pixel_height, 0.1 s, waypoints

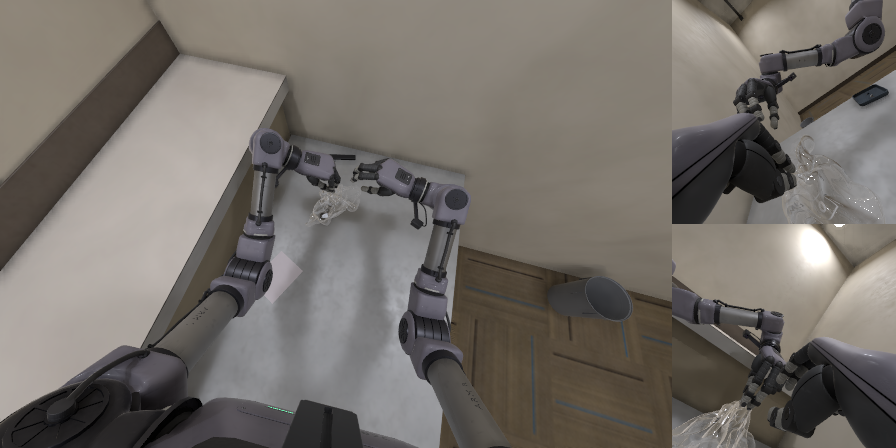R 69 539 331, -70 64 31, -58 -77 26, 32, tips 15 23 124, 23 70 126, 5 70 125, -11 40 66, -27 38 59. L -14 593 345, 34 94 -4, -93 34 12, 0, tips 15 -36 124, 21 -49 125, 5 -46 125, -12 -43 56, -28 -40 51. Base. Camera 810, 0 93 36, 100 0 0

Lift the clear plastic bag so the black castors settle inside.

R365183276500500500501t500500500i500500500m500501500r500500500l500500500 L330188218500498500500t502482493i499510496m500507496r500500500l500501501 B501499500
